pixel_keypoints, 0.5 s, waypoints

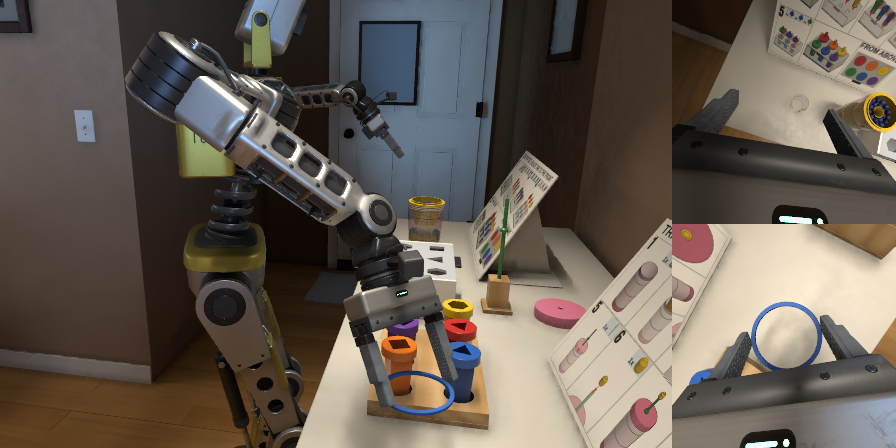R 99 191 626, 29 94 -21, -84 14 -53, 89. L 180 -215 1522, 64 75 19, -3 28 -96, 110. Base. Camera 1274, 1 -96 -27

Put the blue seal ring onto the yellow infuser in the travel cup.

R587461615635555672621592639 L535341500 B500500500
